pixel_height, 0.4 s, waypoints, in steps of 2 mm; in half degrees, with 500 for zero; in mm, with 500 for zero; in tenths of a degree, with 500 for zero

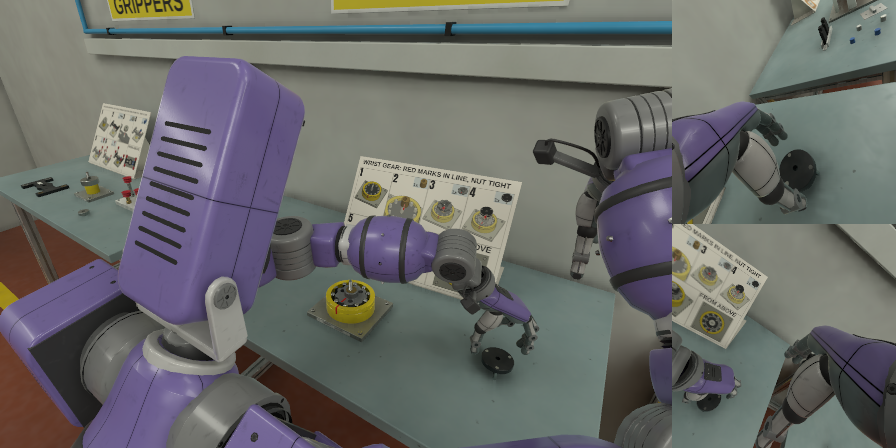R 344 293 460, 0 100 0, 59 0 81, 96, tips 15 -12 123, 21 106 124, 4 106 125, -13 107 122. L 294 540 523, 0 100 0, -100 0 -5, 75, tips 15 -2 124, 24 -92 125, 6 -91 125, -10 -41 66. Base. Camera 1463, -1 47 88, 100 2 0

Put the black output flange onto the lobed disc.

R582249585t500500500 L498351453500500500489t500495500i500506500m500505500r500500499 B500500500
